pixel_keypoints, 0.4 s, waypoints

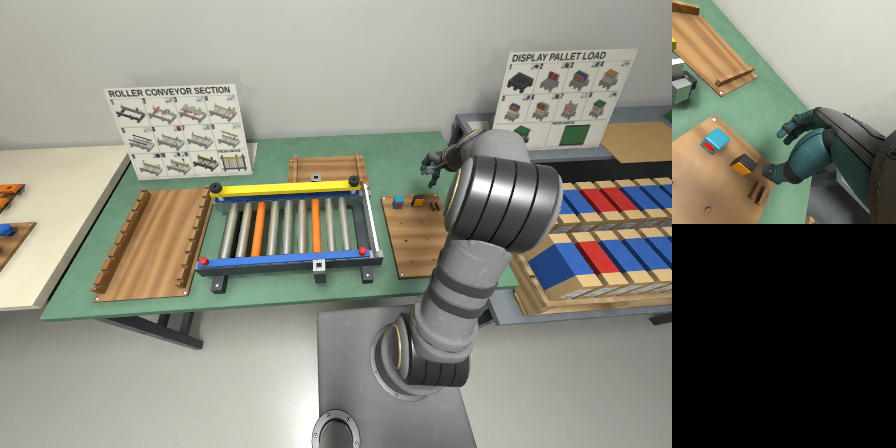R 271 -136 721, -1 57 83, -6 -82 56, 40, tips 12 13 104, 20 65 105, 5 65 105. Base. Camera 1466, 0 -57 -82

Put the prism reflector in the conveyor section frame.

R597404568587461557581436561t499500500i500499500m500501500 B500501500
